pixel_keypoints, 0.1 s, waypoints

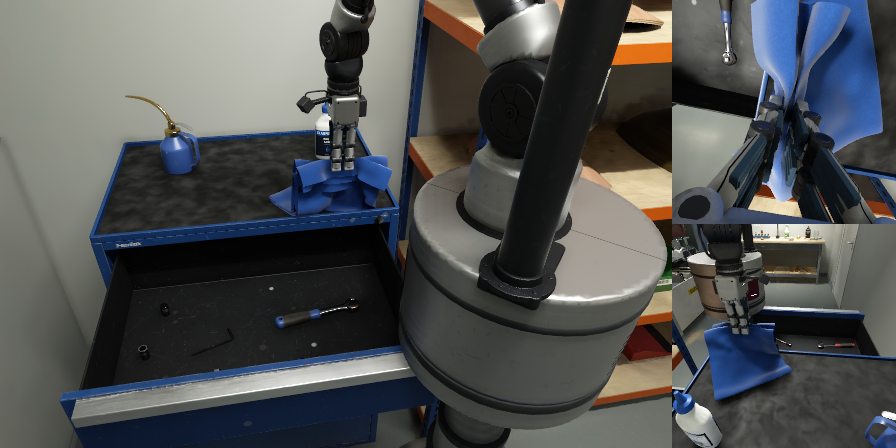R 12 -140 1074, -1 81 59, -19 -58 79, 9. Camera 824, 1 -82 -58

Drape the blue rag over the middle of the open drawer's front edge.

R494307424495396431492388427
